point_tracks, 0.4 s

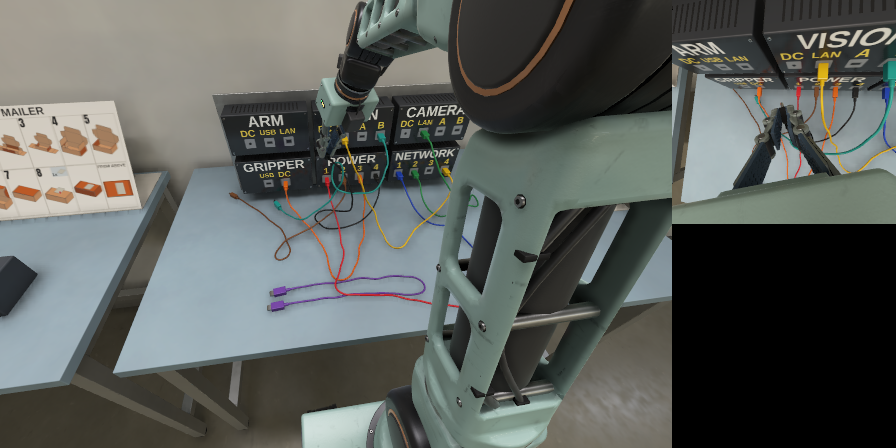R -21 -179 649, -27 33 91, 90 -25 36, 11. Base. Head -8 45. Camera 558, 0 -71 -71
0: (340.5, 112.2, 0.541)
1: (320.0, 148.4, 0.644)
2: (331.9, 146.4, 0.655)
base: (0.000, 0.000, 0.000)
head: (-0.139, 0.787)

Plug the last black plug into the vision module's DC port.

0: (329.2, 108.8, 0.561)
1: (322.4, 138.8, 0.677)
2: (330.5, 138.2, 0.679)
head: (-0.140, 0.789)
